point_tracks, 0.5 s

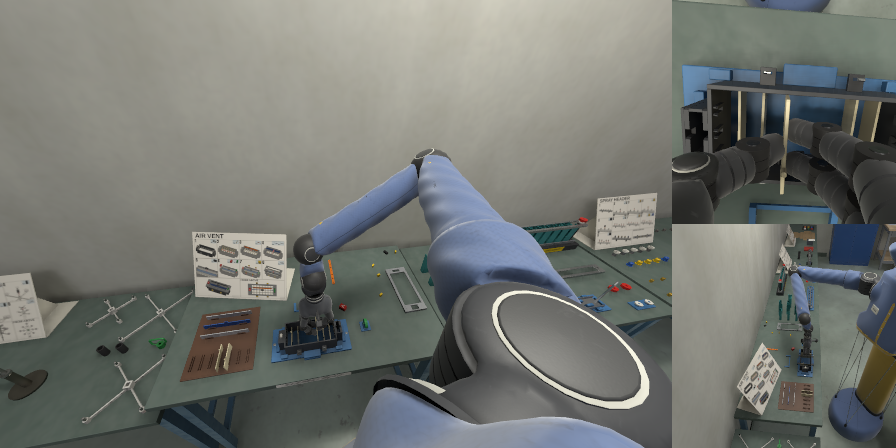R -70 376 821, -1 81 58, -99 9 -15, 0, tips 0 -9 175, 15 10 177, -15 10 177. Base. Camera 876, 0 -80 -60
0: (314.5, 306.1, 0.751)
1: (318.6, 325.2, 0.823)
2: (313.1, 326.1, 0.820)
3: (0.000, -0.009, 0.175)
4: (0.015, 0.010, 0.177)
5: (-0.015, 0.010, 0.177)
base: (0.000, 0.000, 0.000)

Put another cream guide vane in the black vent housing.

0: (314.6, 308.8, 0.761)
1: (318.6, 327.5, 0.833)
2: (313.2, 328.3, 0.830)
3: (0.000, 0.015, 0.161)
4: (0.015, -0.014, 0.165)
5: (-0.015, -0.012, 0.166)
